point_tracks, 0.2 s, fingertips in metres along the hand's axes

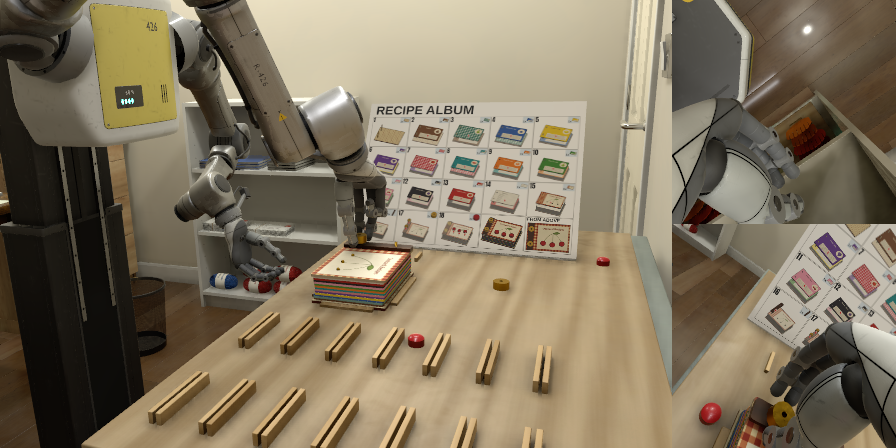R 37 18 1037, 4 97 25, 44 -25 86, 28, tips 15 29 134, 26 73 135, 7 73 136, -11 44 70. L -134 95 1433, 89 39 -25, 29 -89 -36, 14, tips 16 -36 134, 25 -66 136, 6 -66 135, -11 -67 131. Base. Camera 1198, -4 -97 -25
0: (354.6, 163.3, 1.007)
1: (351.1, 237.2, 1.016)
2: (362.8, 229.9, 1.058)
3 thumb: (0.015, 0.029, 0.134)
4 index: (0.026, 0.073, 0.135)
5 middle: (0.007, 0.073, 0.136)
6 ring: (-0.011, 0.044, 0.070)
10: (234.3, 243.4, 1.463)
11: (279.5, 257.3, 1.427)
12: (275.8, 269.9, 1.439)
13 thumb: (0.016, -0.036, 0.134)
14 index: (0.025, -0.066, 0.136)
15 middle: (0.006, -0.066, 0.135)
16 ring: (-0.011, -0.067, 0.131)
base: (0.000, 0.000, 0.000)

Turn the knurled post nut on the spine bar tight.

0: (357.0, 160.5, 1.005)
1: (359.7, 234.7, 1.012)
2: (358.0, 227.3, 1.059)
4 index: (0.026, 0.072, 0.135)
10: (234.6, 243.2, 1.465)
11: (279.8, 257.1, 1.428)
12: (276.1, 269.7, 1.440)
base: (0.000, 0.000, -0.001)
